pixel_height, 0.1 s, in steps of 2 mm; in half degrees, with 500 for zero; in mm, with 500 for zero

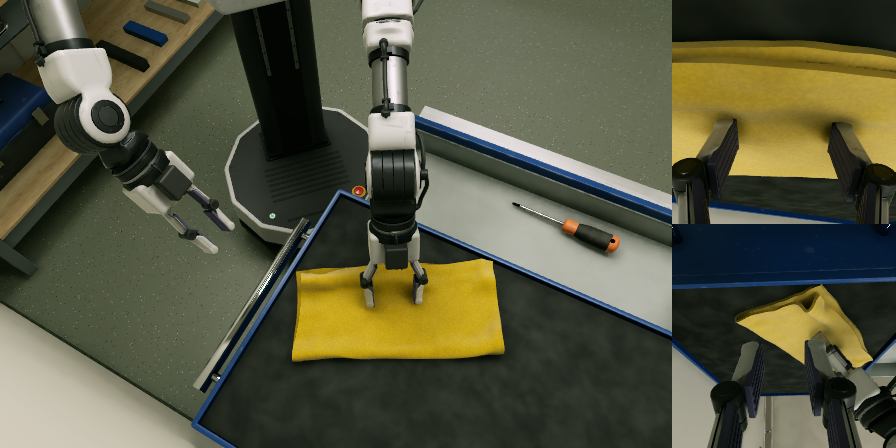R -210 654 349, 49 83 -27, 48 0 88, 28. L 51 786 298, 2 89 -46, 100 0 5, 63. Camera 1766, -5 88 48, 100 5 0

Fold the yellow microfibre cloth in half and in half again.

R214233555500500500500 L393295490501500500497
